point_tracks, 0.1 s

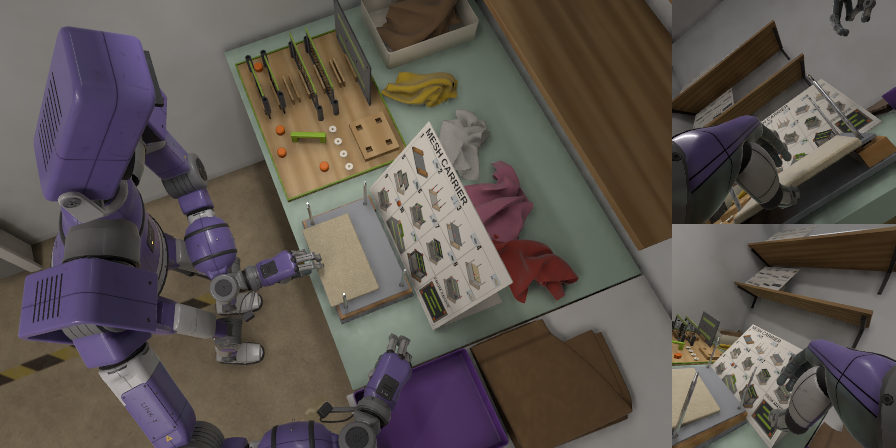R 110 264 1155, 14 -21 97, 52 -81 -26, 34, tips 15 23 124, 24 71 125, 6 71 125, -10 40 66. L -60 109 1400, 74 -4 67, -57 49 66, 35, tips 15 -22 124, 24 -72 126, 6 -72 126, -10 -40 66. Base. Camera 1414, -5 -35 -94
0: (384.5, 377.6, 1.039)
1: (380.7, 359.3, 1.162)
2: (394.8, 339.9, 1.148)
3: (0.015, 0.023, 0.124)
4: (0.024, 0.071, 0.125)
5: (0.006, 0.071, 0.125)
6: (-0.010, 0.040, 0.066)
10: (272.5, 270.9, 1.320)
11: (305.6, 271.0, 1.418)
12: (317.3, 261.3, 1.382)
13: (0.015, -0.022, 0.124)
14: (0.024, -0.072, 0.126)
15: (0.006, -0.072, 0.126)
16: (-0.010, -0.040, 0.066)
base: (0.000, 0.000, 0.000)

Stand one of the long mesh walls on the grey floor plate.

0: (384.5, 377.5, 1.040)
1: (380.7, 359.3, 1.162)
2: (394.8, 339.9, 1.149)
3: (0.015, 0.022, 0.124)
10: (278.7, 267.2, 1.310)
11: (308.9, 269.2, 1.413)
12: (322.1, 259.3, 1.379)
14: (0.023, -0.072, 0.125)
16: (-0.010, -0.041, 0.066)
